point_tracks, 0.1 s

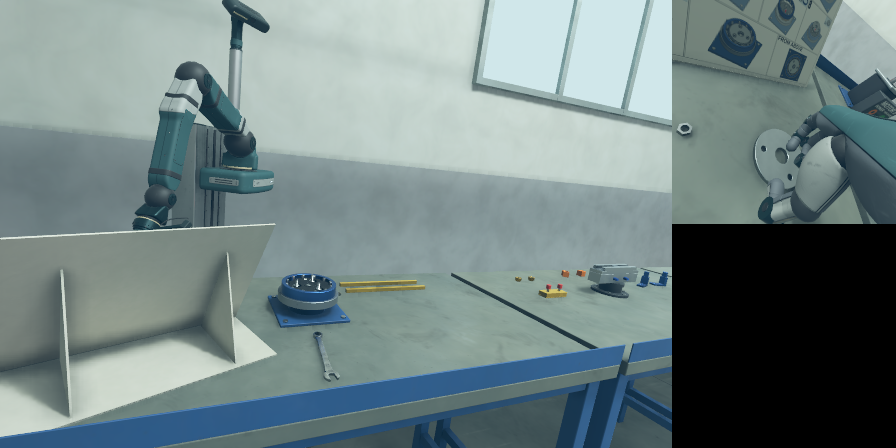R -497 153 872, -10 98 19, -20 16 -97, 25, tips 16 19 106, 16 75 108, 6 43 74. Base. Camera 404, 10 -98 -18
0: (132.8, 237.9, 0.850)
1: (140.1, 282.1, 0.894)
2: (126.2, 288.2, 0.850)
3: (0.016, 0.019, 0.106)
4: (0.016, 0.075, 0.108)
5: (0.006, 0.043, 0.074)
base: (0.000, 0.000, 0.000)

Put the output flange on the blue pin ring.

0: (126.6, 239.9, 0.846)
1: (134.0, 284.4, 0.889)
2: (119.6, 290.4, 0.846)
base: (0.000, 0.000, -0.001)
